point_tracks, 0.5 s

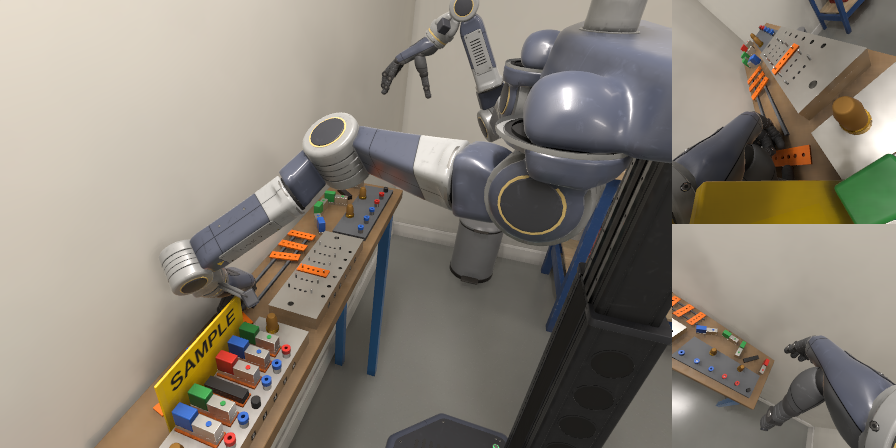R 188 -354 1073, -2 85 52, -93 -20 30, 96, tips 15 -12 123, 21 106 124, 4 106 125, -13 107 122, -28 104 102. L -202 186 831, -14 81 57, -41 48 -77, 17, tips 16 -19 106, 18 -60 107, 6 -43 74, -10 -41 66, -22 -39 59. Base. Camera 581, 2 -85 -52
0: (410.3, 41.9, 1.011)
1: (426.9, 93.0, 1.056)
2: (384.2, 88.6, 1.091)
3: (0.015, -0.012, 0.123)
4: (0.021, 0.106, 0.124)
5: (0.004, 0.106, 0.125)
6: (-0.013, 0.107, 0.122)
7: (-0.028, 0.104, 0.102)
10: (237.0, 269.7, 0.763)
11: (231.8, 318.6, 0.817)
12: (242.6, 306.8, 0.846)
13: (0.016, -0.019, 0.106)
14: (0.018, -0.060, 0.107)
15: (0.006, -0.043, 0.074)
16: (-0.010, -0.041, 0.066)
17: (-0.022, -0.039, 0.059)
base: (0.000, 0.000, 0.000)

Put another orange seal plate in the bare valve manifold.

0: (410.3, 41.9, 1.011)
1: (426.9, 92.9, 1.056)
2: (384.2, 88.5, 1.091)
10: (237.1, 269.9, 0.763)
11: (232.2, 318.4, 0.818)
12: (242.2, 307.4, 0.845)
14: (0.019, -0.053, 0.108)
